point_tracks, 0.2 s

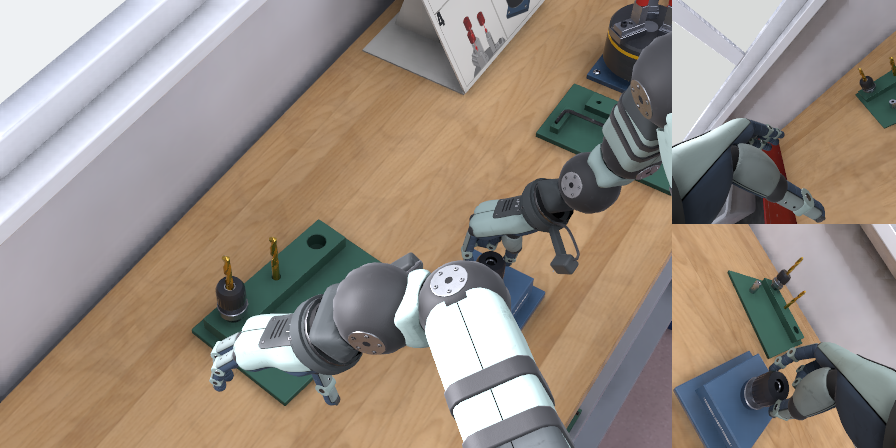R 196 48 1426, 1 64 77, -94 -26 23, 14, tips 0 20 105, 27 56 106, 5 37 58, -8 35 52. L -51 143 1028, 2 64 77, 94 26 -24, 81, tips 13 10 103, 18 -89 104, 3 -89 105, -11 -90 102. Base. Camera 1229, -1 -64 -77
0: (498.5, 199.6, 1.333)
1: (501.5, 264.6, 1.422)
2: (475.9, 257.5, 1.430)
3: (0.000, 0.020, 0.105)
4: (0.027, 0.056, 0.106)
5: (0.005, 0.037, 0.058)
6: (-0.008, 0.035, 0.052)
10: (271.9, 302.4, 0.936)
11: (330.8, 395.2, 1.016)
12: (229.5, 363.0, 1.040)
13: (0.013, 0.010, 0.103)
14: (0.018, -0.089, 0.104)
15: (0.003, -0.089, 0.105)
16: (-0.011, -0.090, 0.102)
base: (0.000, 0.000, 0.000)

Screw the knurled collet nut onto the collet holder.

0: (498.6, 199.7, 1.333)
1: (496.5, 263.3, 1.423)
2: (481.3, 259.1, 1.428)
3: (0.010, 0.026, 0.104)
4: (0.020, 0.048, 0.103)
10: (272.2, 302.6, 0.935)
11: (331.0, 395.2, 1.016)
12: (229.6, 363.0, 1.039)
